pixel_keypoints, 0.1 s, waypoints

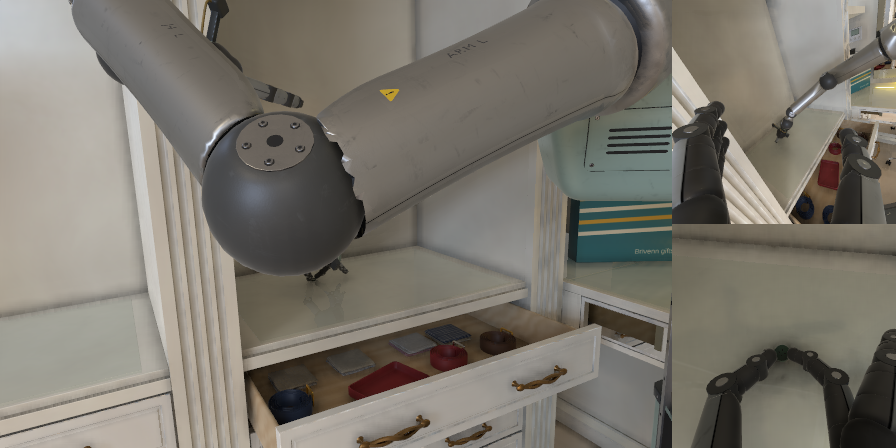R -66 159 1425, -35 66 66, 79 -17 59, 11, tips 0 -17 145, 23 103 129, 0 11 147, -23 103 129. L -129 -213 709, 37 -12 92, 87 40 -30, 126, tips 0 76 145, 23 -74 147, 0 -74 147, -23 -74 147. Camera 627, -4 -98 -19

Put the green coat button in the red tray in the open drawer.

R491540500476577503481574498t500507498i500497502m500490496r500497503 L368270501
